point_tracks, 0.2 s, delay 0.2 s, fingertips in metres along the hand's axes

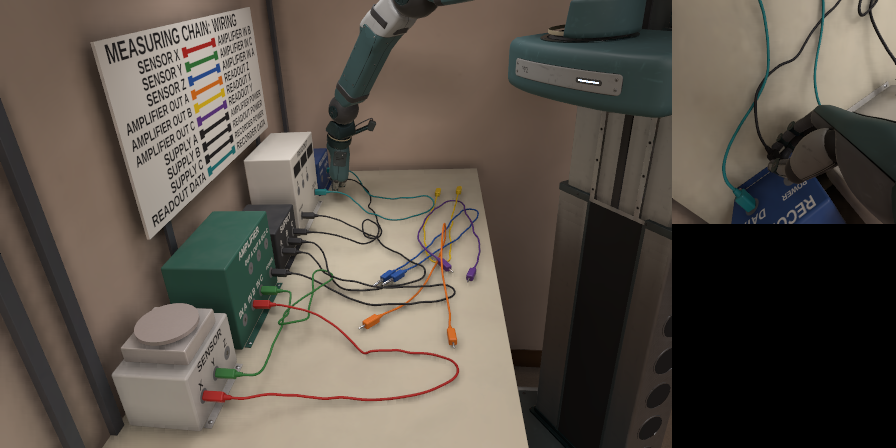R 3 -132 1452, -12 22 97, -5 97 -23, 9, tips 16 34 124, 24 59 126, 7 58 125. Base. Camera 567, -9 -89 -44
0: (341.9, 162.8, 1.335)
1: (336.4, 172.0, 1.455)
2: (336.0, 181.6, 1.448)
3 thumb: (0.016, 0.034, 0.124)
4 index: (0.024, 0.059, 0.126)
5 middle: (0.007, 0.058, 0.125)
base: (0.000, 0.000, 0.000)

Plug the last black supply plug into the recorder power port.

0: (335.6, 158.9, 1.342)
1: (333.3, 173.2, 1.459)
2: (333.1, 179.7, 1.453)
3 thumb: (0.016, 0.048, 0.120)
4 index: (0.022, 0.052, 0.123)
5 middle: (0.006, 0.051, 0.122)
